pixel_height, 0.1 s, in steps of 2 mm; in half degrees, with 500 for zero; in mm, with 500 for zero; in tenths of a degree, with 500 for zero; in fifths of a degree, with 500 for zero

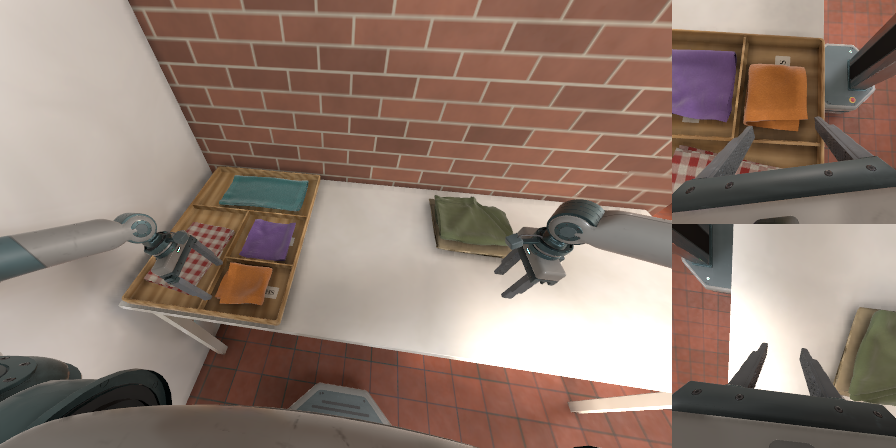R 465 617 306, 0 100 0, 14 0 99, 60. L -390 694 357, 37 93 -4, 5 -7 -100, 112. Base. Head 8 50. Camera 1579, 0 77 64, 100 0 0

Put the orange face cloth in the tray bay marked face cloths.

R503281481 L210278439503512496500 B500500500
